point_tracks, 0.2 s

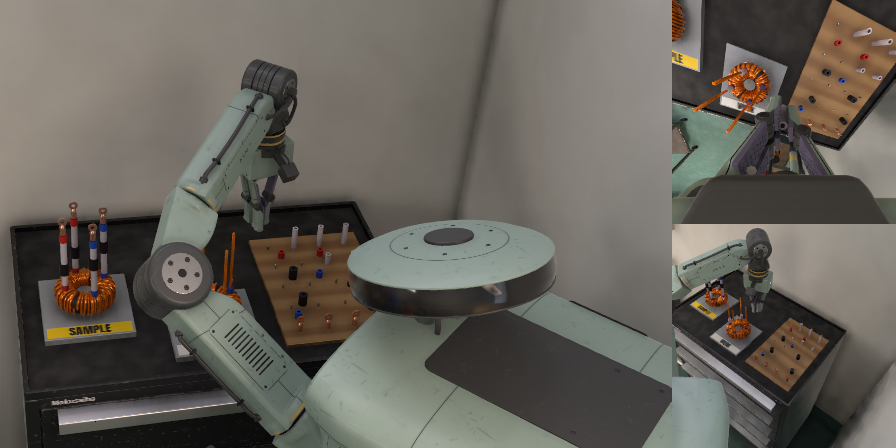R -129 -14 1877, -11 82 57, 81 -26 53, 6. Base. Camera 1244, 10 -82 -56
0: (262.7, 153.3, 1.809)
1: (251.1, 216.4, 1.870)
2: (264.4, 212.3, 1.884)
base: (0.000, 0.000, 0.000)

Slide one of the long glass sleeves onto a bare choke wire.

0: (248.6, 158.7, 1.766)
1: (239.1, 222.9, 1.828)
2: (249.4, 219.7, 1.838)
